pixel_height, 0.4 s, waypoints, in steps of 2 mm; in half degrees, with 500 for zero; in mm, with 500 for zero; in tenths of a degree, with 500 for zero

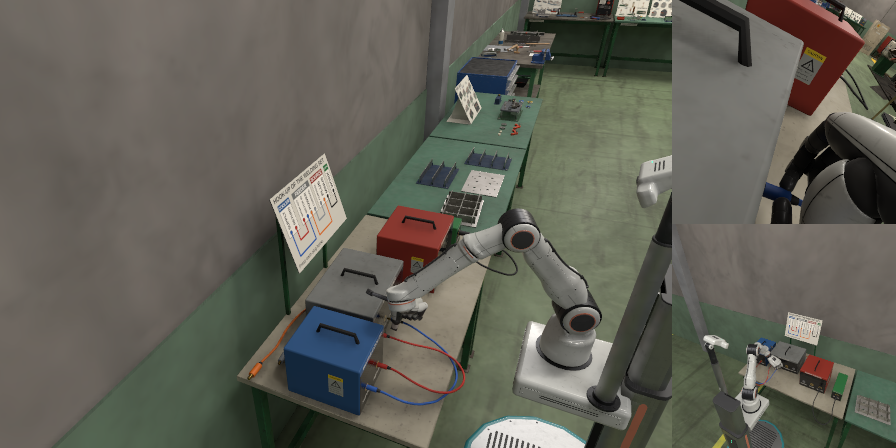R 198 1254 1335, -12 99 9, 51 -2 86, 1, tips 25 50 154, 26 80 156, 9 64 89, -14 61 79, -31 59 72. Base. Camera 1318, -1 52 85, 100 3 0

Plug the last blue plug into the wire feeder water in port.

R395322032499500500499t502519490i504482490m500500500r500500500l501500500 B500500500
